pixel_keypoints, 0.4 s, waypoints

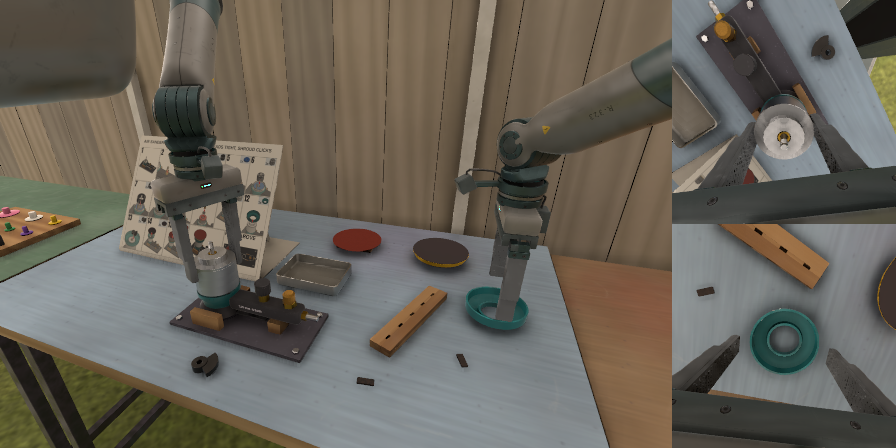R 290 116 624, 3 91 42, 30 -41 86, 121. L -214 72 625, 2 91 42, -71 31 -64, 72. Base. Camera 431, -2 -91 -42

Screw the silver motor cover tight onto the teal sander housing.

R675505500 L367464498354572509402547491
